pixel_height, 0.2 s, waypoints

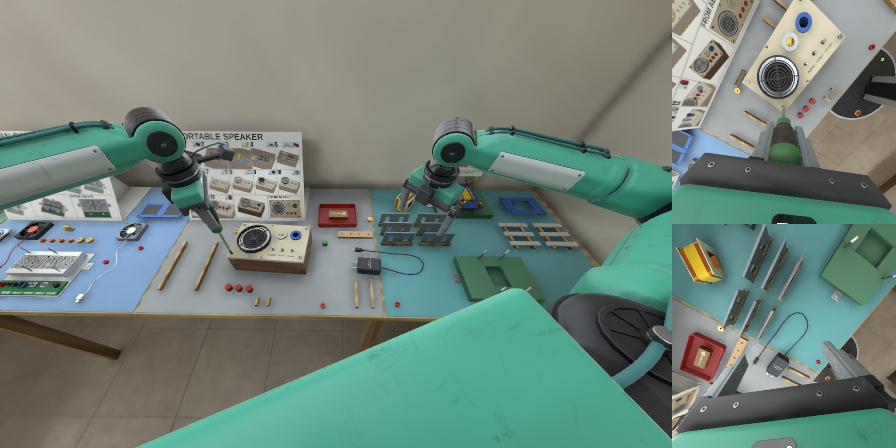R 222 426 397, 0 100 0, 64 0 -77, 110. L -293 390 358, 3 100 2, 39 1 -92, 29. Base. Head -20 49. Camera 611, 0 75 66, 100 0 0

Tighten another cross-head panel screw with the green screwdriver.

R420216185 L212219218500554500471 B500500500 E500500
